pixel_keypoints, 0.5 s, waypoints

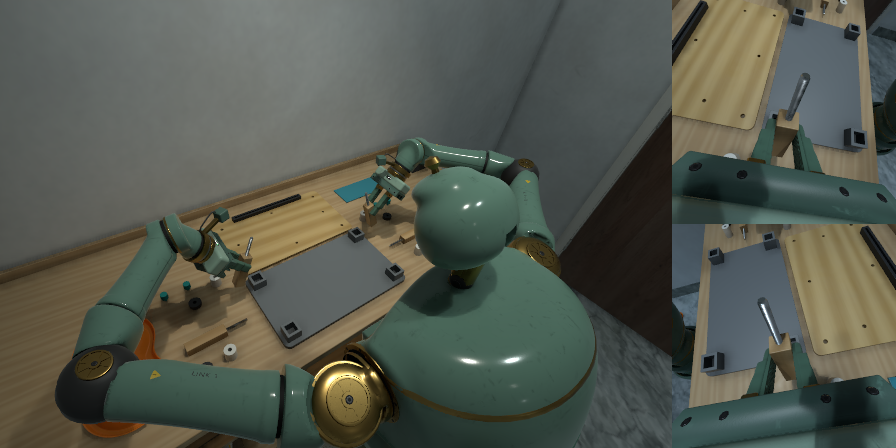R 106 -47 1031, -59 79 20, -58 -58 57, 23. L -230 96 833, 46 34 82, 59 58 -57, 23. Base. Camera 772, 8 -74 -67

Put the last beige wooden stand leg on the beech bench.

R558431486552482540545474534 L376536497388590486384581471 B500500500
